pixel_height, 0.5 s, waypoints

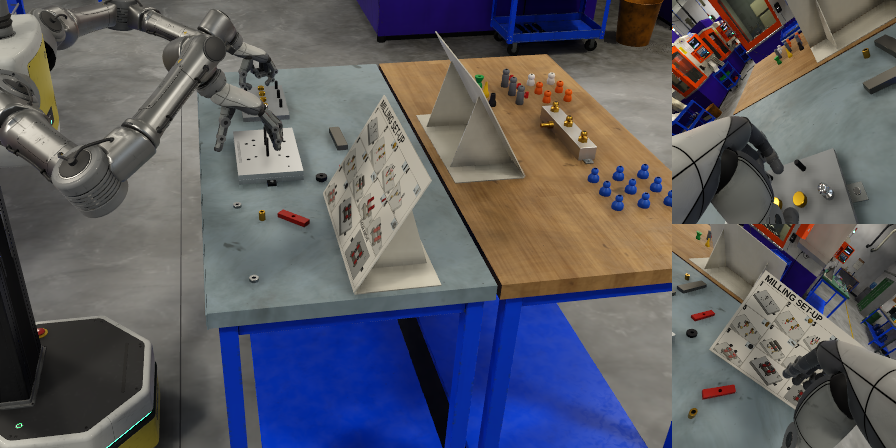R -188 775 1525, 0 100 0, 99 0 17, 104, tips 9 -10 133, 25 112 135, 7 113 135, -11 113 131. L -227 944 2230, 3 100 2, -88 4 -47, 26, tips 15 -20 122, 17 -77 123, 7 -47 81, -11 -43 72. Base. Camera 1035, 0 54 84, 100 0 0

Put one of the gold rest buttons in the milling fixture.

R246141261 L261100037501498499492t500495500i501506499m500500499r500500499
